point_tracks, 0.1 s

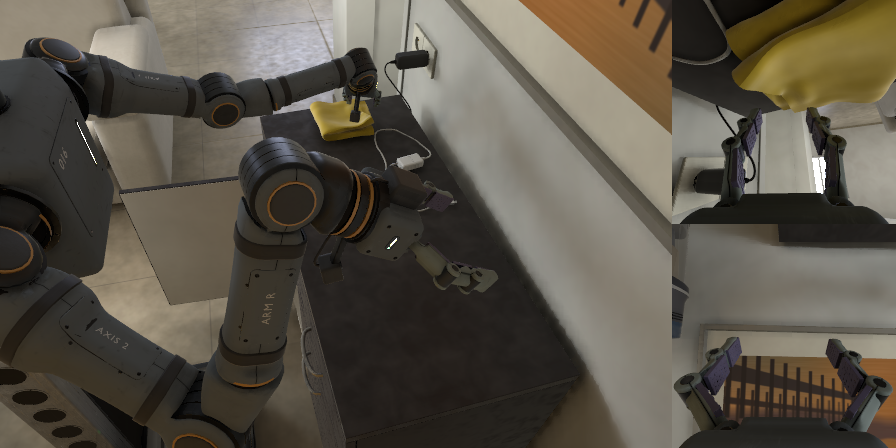R 144 17 539, 84 22 50, -22 -71 68, 106. L 72 -337 1334, 9 8 99, -99 -14 10, 60. Camera 1671, -1 -69 -73
0: (379.6, 212.8, 0.479)
1: (490.7, 283.6, 0.497)
2: (445.0, 199.7, 0.582)
10: (359.9, 83.0, 1.215)
11: (346.9, 97.4, 1.338)
12: (376.1, 100.6, 1.330)

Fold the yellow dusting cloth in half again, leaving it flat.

0: (379.8, 212.7, 0.479)
1: (490.9, 283.6, 0.497)
2: (445.1, 199.7, 0.582)
10: (359.7, 91.2, 1.231)
11: (347.1, 104.6, 1.354)
12: (376.0, 107.9, 1.346)
